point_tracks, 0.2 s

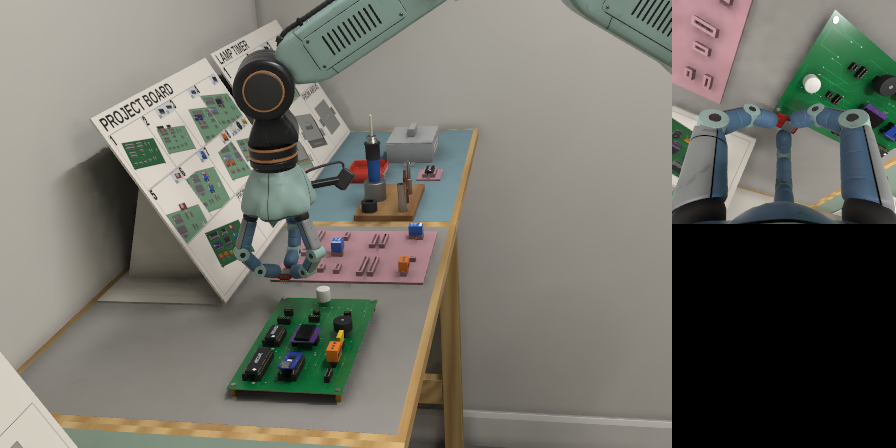R -63 65 1110, 9 92 38, -21 39 -90, 17, tips 0 -17 132, 14 8 133, -14 8 133. Camera 1354, -8 -93 -36
0: (276.3, 186.4, 1.065)
1: (290.2, 266.5, 1.127)
2: (282.8, 278.9, 1.094)
3: (0.000, -0.017, 0.132)
4: (0.014, 0.008, 0.133)
5: (-0.014, 0.008, 0.133)

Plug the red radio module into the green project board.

0: (273.9, 197.3, 1.035)
1: (286.8, 281.6, 1.090)
2: (282.4, 289.4, 1.071)
3: (0.000, -0.014, 0.131)
4: (0.011, 0.006, 0.130)
5: (-0.011, 0.007, 0.131)
